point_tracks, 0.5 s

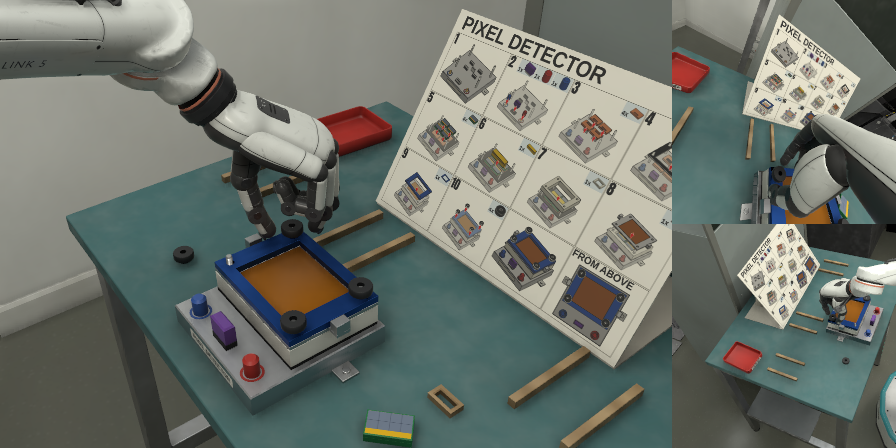R -55 -3 883, 1 80 60, 99 -10 12, 21, tips 22 37 177, 21 97 178, 8 61 105, -14 57 94, -30 56 84. Base. Camera 611, -2 -81 -59
0: (285.4, 135.5, 0.811)
1: (274.0, 222.1, 0.880)
2: (307.1, 218.7, 0.885)
3: (0.022, 0.037, 0.177)
4: (0.021, 0.097, 0.178)
5: (0.008, 0.061, 0.105)
6: (-0.014, 0.057, 0.094)
7: (-0.030, 0.056, 0.084)
base: (0.000, 0.000, 0.000)

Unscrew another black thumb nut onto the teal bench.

0: (285.8, 135.0, 0.812)
1: (280.7, 214.0, 0.894)
2: (303.1, 227.2, 0.871)
5: (0.008, 0.062, 0.106)
6: (-0.014, 0.057, 0.093)
7: (-0.030, 0.056, 0.083)
